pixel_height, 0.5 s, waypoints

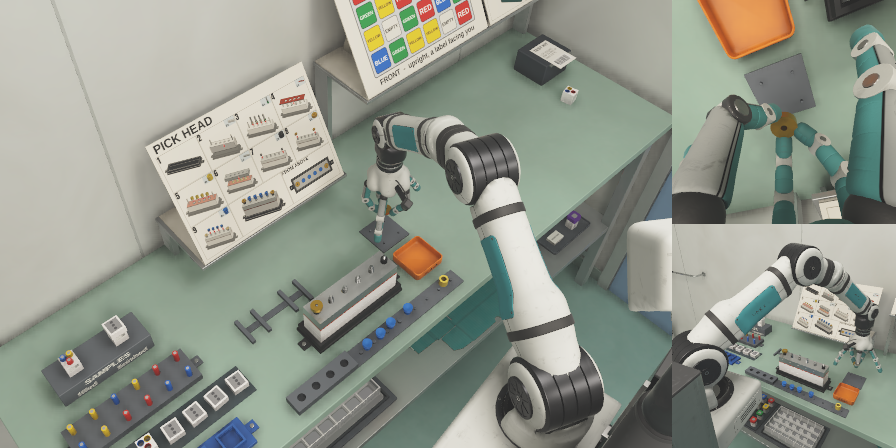R 118 1304 1107, 0 100 -1, -84 1 54, 21, tips 0 -18 146, 89 -29 145, 10 15 146, -11 15 146, -96 -31 142. Camera 1409, 0 78 63, 100 0 0

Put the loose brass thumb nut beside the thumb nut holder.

R384226027501532501485t500506497i500500500m497496498r504493496l500500500
